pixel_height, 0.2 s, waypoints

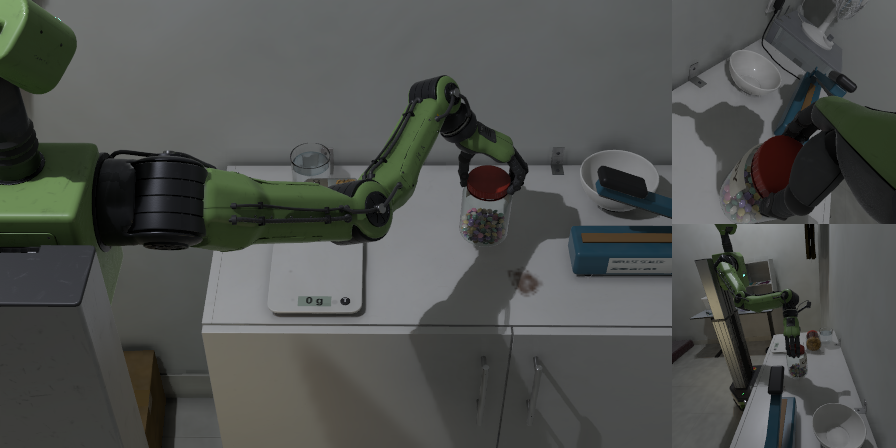R 237 1236 1386, -1 100 0, 100 1 -1, 68, tips 15 7 125, 22 89 125, 4 91 125, -13 85 121. Camera 1401, -2 69 72, 100 3 0

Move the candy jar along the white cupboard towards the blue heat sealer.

R500187165499513499485t501542491i498476498m501485498r501495500
